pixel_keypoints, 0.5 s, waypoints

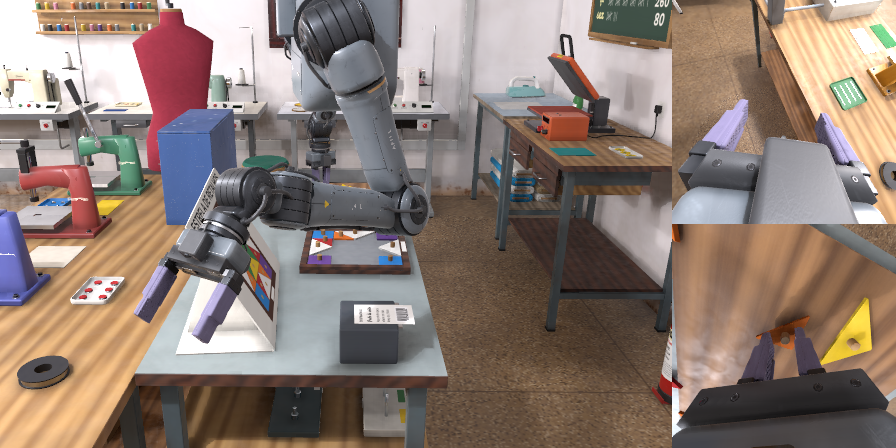R -52 -137 2175, 1 94 34, 85 -18 49, 30. L -212 126 806, -40 83 -39, -85 -18 49, 94. Base. Camera 1489, 0 -94 -34

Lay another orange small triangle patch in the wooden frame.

R484393501482443504486442498 L381527500 B500500500
